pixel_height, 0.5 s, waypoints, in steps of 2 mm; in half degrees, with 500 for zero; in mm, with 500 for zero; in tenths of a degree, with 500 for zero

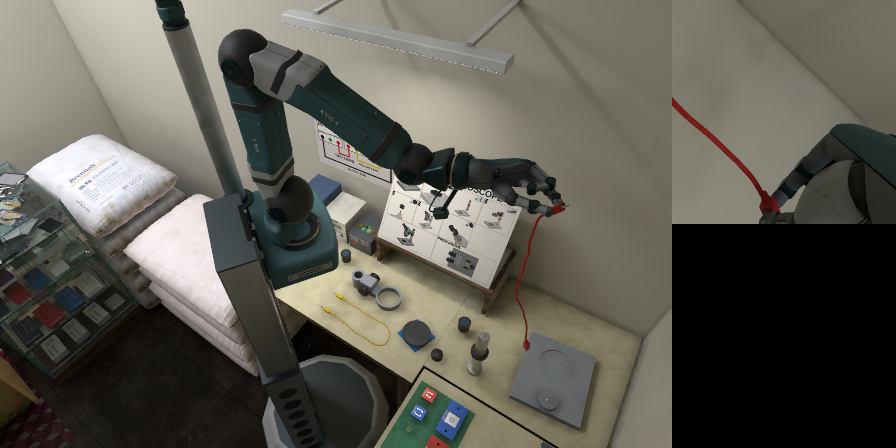R 291 500 489, 46 -2 -89, 88 -12 46, 1, tips 15 35 124, 16 57 126, 7 45 62. Base. Camera 2156, -7 72 69, 100 9 0

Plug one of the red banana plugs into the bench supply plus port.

R529230827500515500499t501511497i502489497 B500500500
